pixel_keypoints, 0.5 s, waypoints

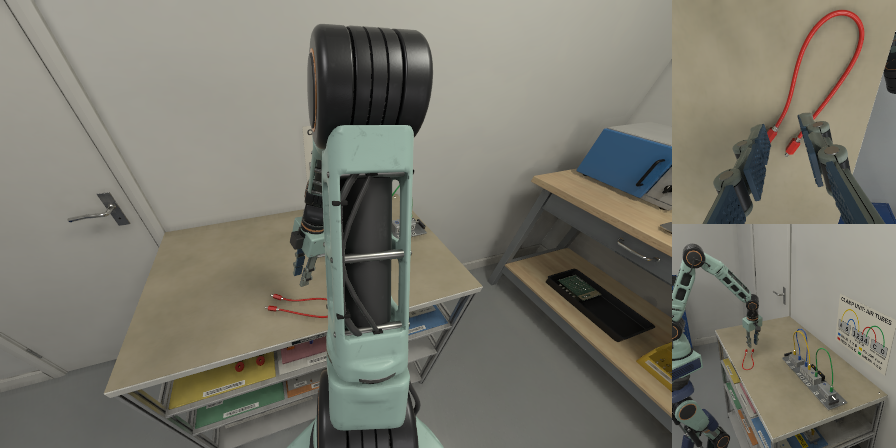R -101 148 718, -24 78 57, 54 60 -59, 32. Base. Head -40 39. Camera 1553, 0 -78 -63

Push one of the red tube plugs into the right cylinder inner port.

R471552496455582495455604482 B500500500
